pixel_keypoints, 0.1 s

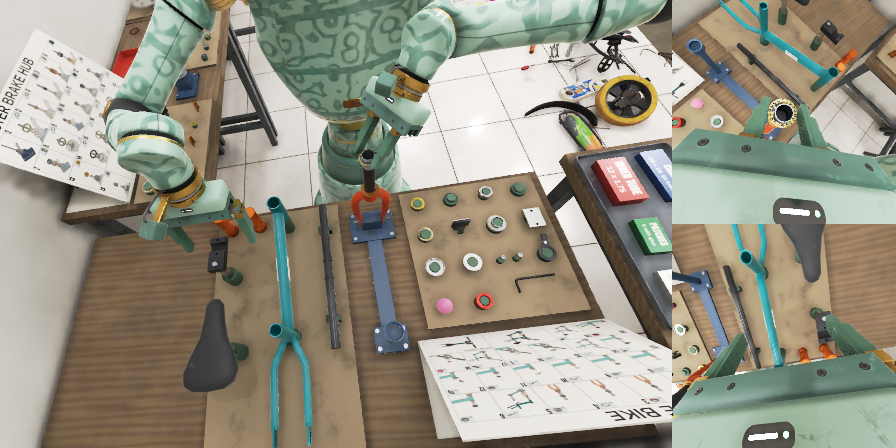R -215 30 567, 15 64 75, -99 15 7, 110. L 60 -130 576, -40 71 57, -61 -68 41, 39. Base. Camera 787, -13 -43 -90

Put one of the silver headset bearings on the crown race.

R350453500 L562328562523401550539423559
